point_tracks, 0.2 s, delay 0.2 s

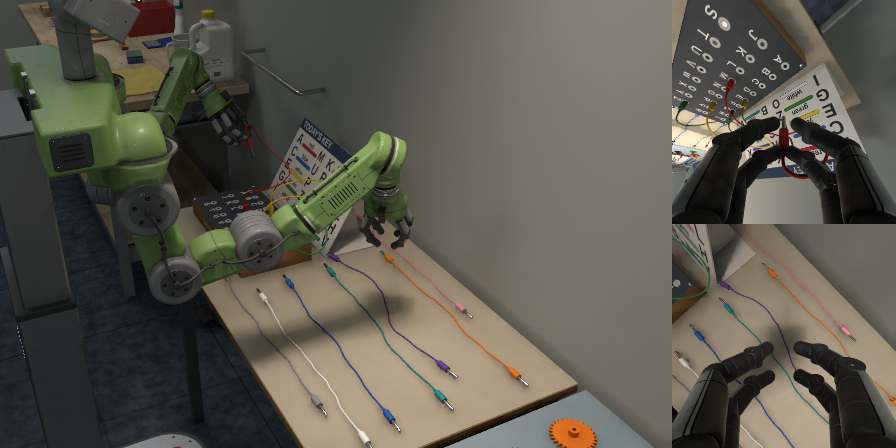R 115 29 1676, 7 66 74, 97 13 -21, 21, tips 18 -18 147, 18 19 146, -18 18 147, -18 -19 146. L -270 -247 2131, 58 78 23, 30 -47 83, 11, tips 18 14 147, 18 -12 148, -18 -9 146, -18 9 147. Base. Camera 1051, 1 -87 -49
0: (385.1, 199.0, 1.587)
1: (377.5, 234.7, 1.680)
2: (395.4, 237.0, 1.671)
3: (0.018, -0.018, 0.147)
4: (0.018, 0.019, 0.146)
5: (-0.018, 0.018, 0.147)
6: (-0.018, -0.019, 0.146)
10: (214.7, 101.8, 2.104)
11: (242.7, 134.4, 2.144)
12: (238.3, 138.3, 2.119)
13: (0.018, 0.014, 0.147)
14: (0.018, -0.012, 0.148)
15: (-0.018, -0.009, 0.146)
16: (-0.018, 0.009, 0.147)
base: (0.000, 0.000, 0.000)

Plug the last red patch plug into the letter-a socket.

0: (385.2, 199.1, 1.587)
1: (377.6, 234.7, 1.680)
2: (395.5, 237.0, 1.672)
5: (-0.018, 0.019, 0.147)
6: (-0.018, -0.020, 0.146)
10: (210.8, 99.8, 2.105)
11: (242.8, 129.2, 2.136)
12: (238.4, 133.1, 2.110)
13: (0.018, 0.015, 0.147)
15: (-0.018, 0.003, 0.141)
16: (-0.018, -0.001, 0.142)
